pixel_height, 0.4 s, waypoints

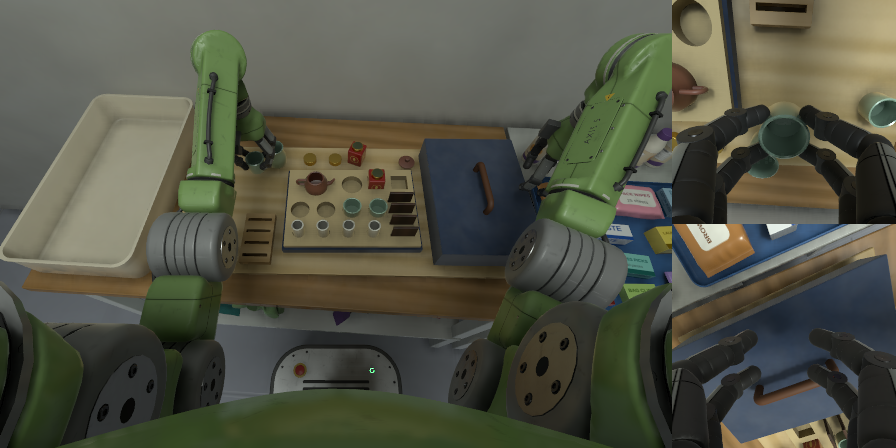R 421 523 388, 0 100 0, -40 0 -92, 44, tips 18 -30 147, 18 30 147, -18 30 147, -18 -30 147. L -192 565 471, 0 100 1, -100 0 0, 24, tips 19 20 146, 18 -20 146, -18 -20 146, -18 20 146. Base. Head 0 62. Camera 685, 0 88 47, 100 0 0

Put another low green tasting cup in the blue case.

R535176162500500500501t500500500i500500500m500501500r500501500 L290189110498500499485t500497499i500506498m500507498r500493498 B500500500
